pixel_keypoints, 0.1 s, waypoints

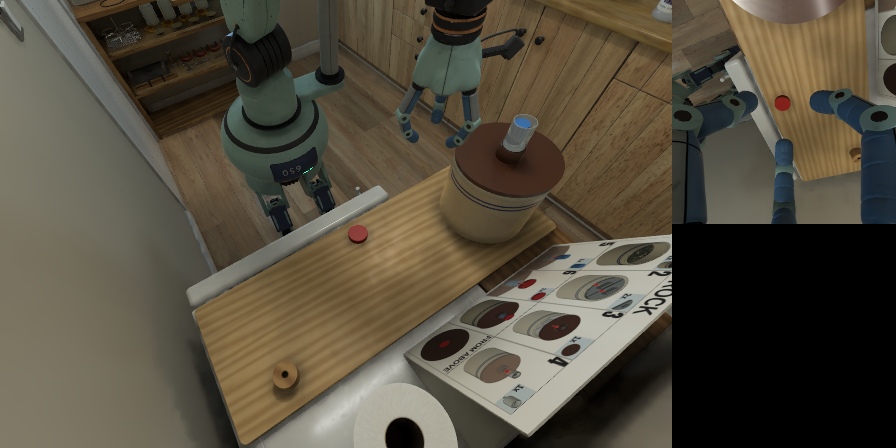R 160 -154 514, 9 55 83, -29 81 -51, 51, tips 0 -34 146, 29 17 147, -29 17 146. Base. Camera 647, -8 -56 -83

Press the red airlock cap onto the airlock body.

R550280512550358514540407505t500496500i503502500m496502500 B500500500
